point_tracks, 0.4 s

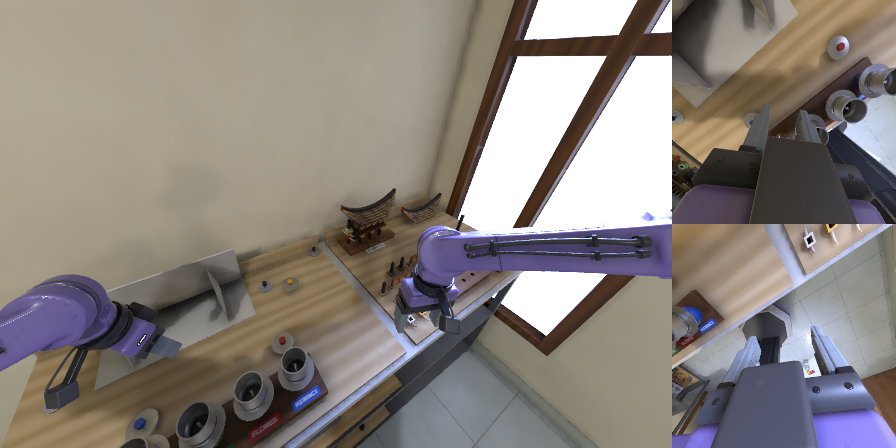R 178 213 509, 0 81 58, 98 -10 14, 74. L -348 245 467, 9 63 77, 95 17 -25, 38. Base. Camera 715, 0 -81 -58
0: (428.9, 284.3, 0.439)
1: (395.8, 323.8, 0.503)
2: (435.7, 316.8, 0.516)
10: (112.8, 328.0, 0.375)
11: (173.5, 349.1, 0.460)
12: (151.1, 340.4, 0.475)
base: (0.000, 0.000, 0.000)

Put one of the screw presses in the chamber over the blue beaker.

10: (38.9, 327.5, 0.377)
11: (107.7, 355.0, 0.455)
12: (88.9, 344.3, 0.472)
